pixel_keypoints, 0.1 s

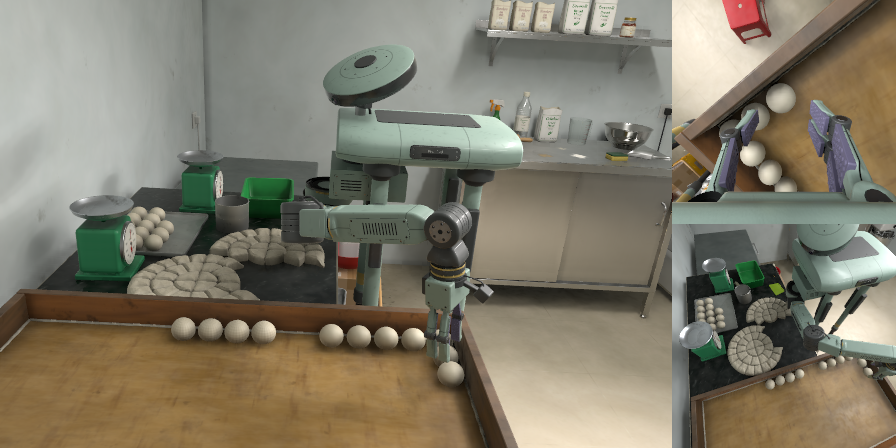R 217 230 1125, 7 93 37, -60 33 -73, 64. Base. Camera 717, 6 -93 -36

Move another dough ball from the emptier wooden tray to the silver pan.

R610604505619669505599700505
